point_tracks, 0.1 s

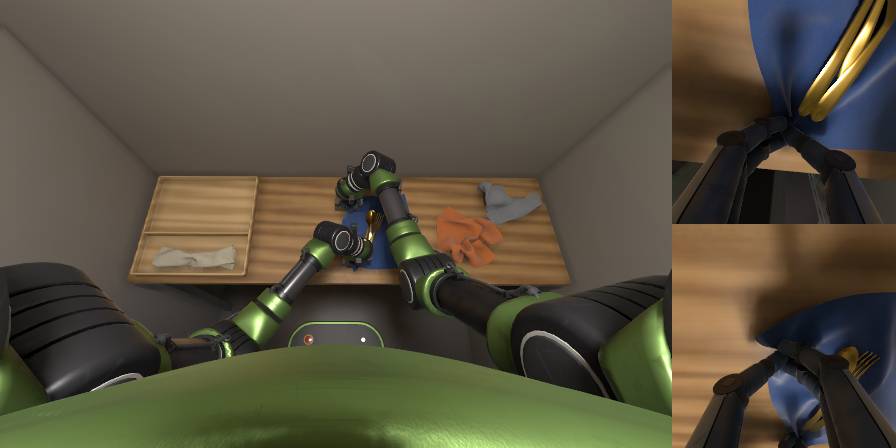R 43 -59 989, -1 41 91, 100 -8 4, 0, tips 0 -5 145, 12 3 147, -12 3 147. L 62 123 930, 0 41 91, 100 -2 1, 0, tips 0 7 146, 12 -5 147, -12 -5 147. Base. Head 0 66. Camera 918, 0 -41 -91
0: (349.3, 187.7, 0.880)
1: (344.6, 206.1, 0.989)
2: (350.4, 205.7, 0.990)
3: (0.000, -0.005, 0.145)
4: (0.012, 0.003, 0.147)
5: (-0.012, 0.003, 0.147)
10: (356.8, 248.9, 0.821)
11: (357.3, 261.1, 0.931)
12: (351.1, 261.2, 0.930)
13: (0.000, 0.007, 0.146)
14: (0.012, -0.005, 0.147)
15: (-0.012, -0.005, 0.147)
base: (0.000, 0.000, 0.000)
head: (0.001, 1.150)

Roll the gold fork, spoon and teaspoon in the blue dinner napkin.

0: (349.4, 187.6, 0.880)
1: (344.6, 206.1, 0.989)
2: (350.4, 205.6, 0.990)
3: (0.000, 0.012, 0.137)
4: (0.012, -0.010, 0.140)
5: (-0.012, -0.010, 0.140)
10: (356.8, 248.8, 0.818)
11: (357.1, 261.1, 0.927)
12: (350.9, 261.2, 0.927)
13: (0.000, -0.013, 0.137)
14: (0.012, 0.009, 0.140)
15: (-0.012, 0.009, 0.140)
head: (0.002, 1.149)
